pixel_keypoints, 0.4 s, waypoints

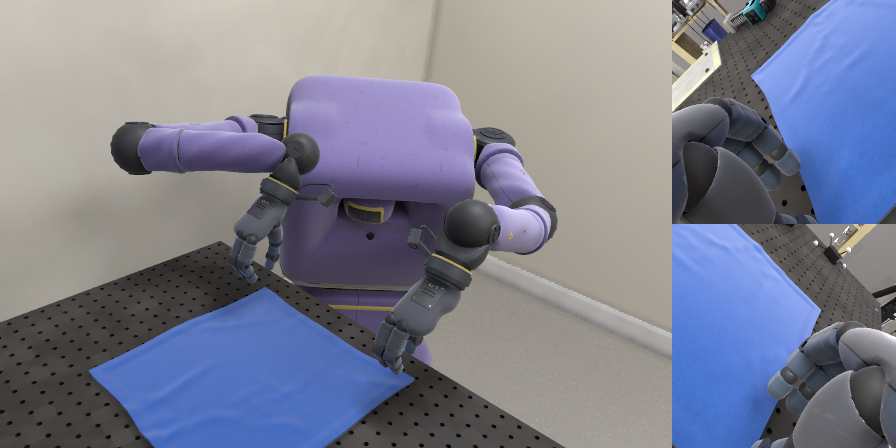R -129 73 928, -9 89 45, -66 29 -69, 31, tips 17 17 105, 26 64 107, 7 64 107. L 91 180 769, -9 89 45, 66 -29 70, 31, tips 17 -17 105, 26 -63 107, 7 -63 107. Camera 1277, 8 -89 -44

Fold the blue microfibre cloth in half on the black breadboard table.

R424476510435564510410580506t500499500i500500501m500500501 L575591512572687507553709512t500500500i500500501m500500501
